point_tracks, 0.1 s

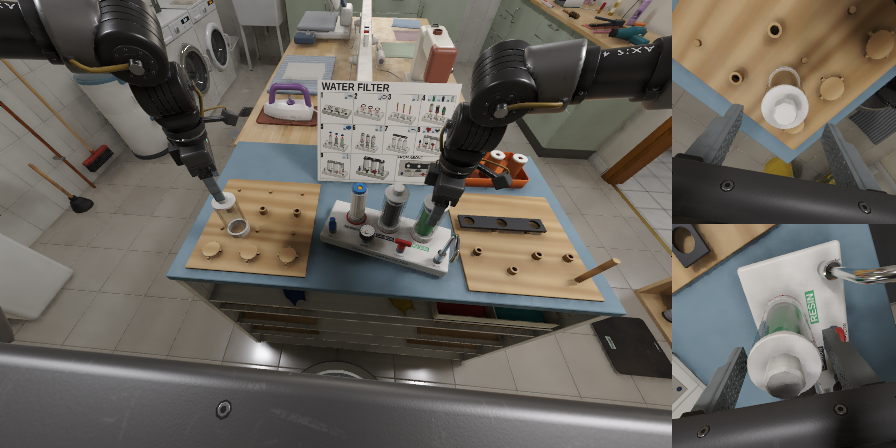R 232 -37 571, 0 60 80, -35 75 -56, 73. L -279 -94 560, 0 60 80, 42 73 -54, 77. Camera 1465, 0 -60 -80
0: (453.3, 167.7, 0.475)
1: (435.6, 193.8, 0.597)
2: (430.7, 222.0, 0.545)
10: (189.6, 136.8, 0.464)
11: (218.2, 196.4, 0.534)
12: (211.8, 169.9, 0.586)

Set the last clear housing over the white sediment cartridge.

0: (460.2, 154.7, 0.450)
1: (437.9, 184.3, 0.573)
2: (438.4, 214.0, 0.520)
10: (189.5, 136.8, 0.464)
11: (218.1, 196.5, 0.534)
12: (211.7, 169.9, 0.586)
